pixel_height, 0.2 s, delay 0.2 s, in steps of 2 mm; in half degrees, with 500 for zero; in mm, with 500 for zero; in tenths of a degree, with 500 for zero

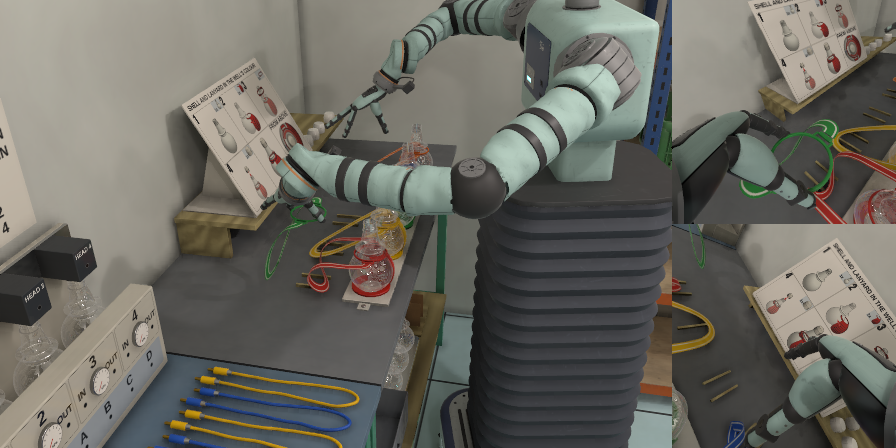R 46 563 1546, 0 100 0, -100 0 -9, 81, tips 11 -12 103, 18 90 104, 4 132 82. L -88 580 1147, 35 85 41, 83 -8 -55, 81, tips 10 -1 106, 23 -79 107, 4 -129 85. Base. Camera 1596, -2 47 88, 100 5 0

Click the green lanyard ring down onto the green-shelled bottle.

R364131516500500500500t500500500i500502500m500500500 L304213508500500500496t501492501i499505501 B479384490
